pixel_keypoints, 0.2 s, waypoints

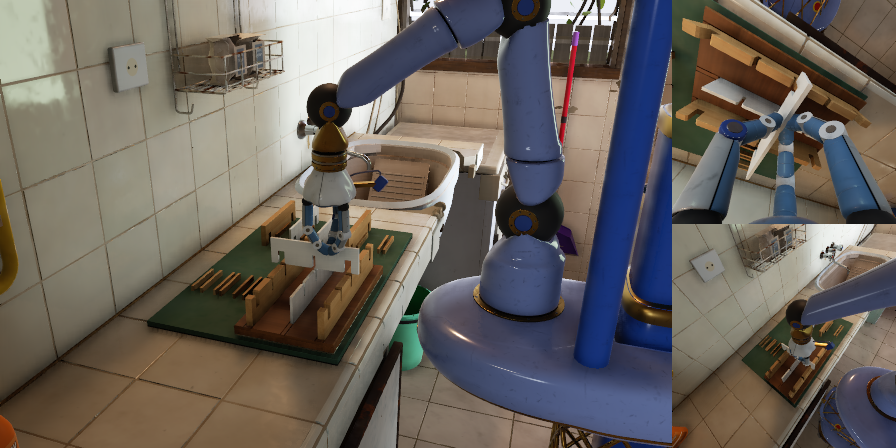R -12 40 1097, 0 92 40, -36 37 -86, 0, tips 0 -10 146, 6 5 144, -4 5 145. Base. Camera 592, 0 -92 -38

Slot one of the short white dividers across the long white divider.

R492448505497533516487551493t500526482i473483475m527481473 B500500500
